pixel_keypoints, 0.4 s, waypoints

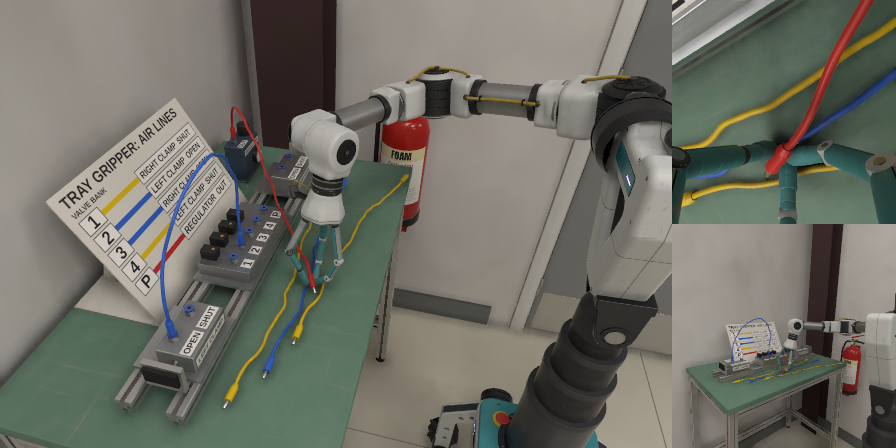R -47 116 1022, -14 88 45, 93 -4 38, 5, tips 0 -13 198, 4 5 196, -3 6 197. Camera 740, 1 -78 -62

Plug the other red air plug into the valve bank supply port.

R484490483468569481485567486t500522492i481486490m519485490
